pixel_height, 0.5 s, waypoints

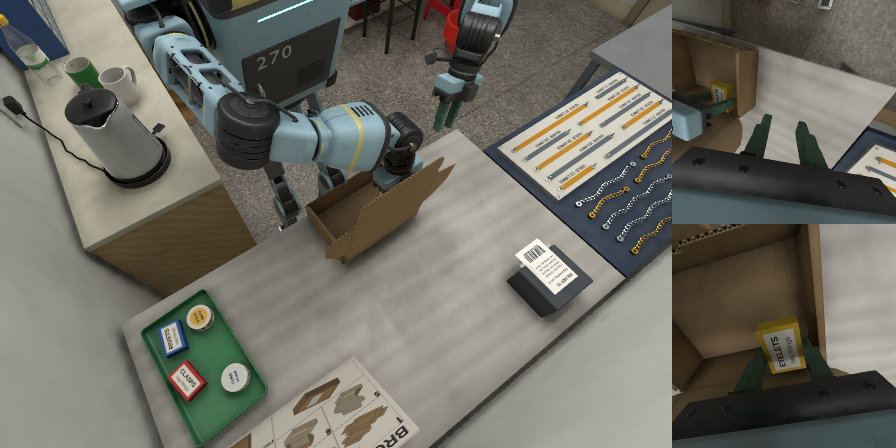R 132 734 456, 7 99 -12, 82 1 58, 47. L 253 646 622, -15 94 -32, 79 31 53, 35. Base. Camera 816, -2 88 47, 100 3 0

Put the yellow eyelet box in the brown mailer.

R393211024500500499489 L442123170 B500500500
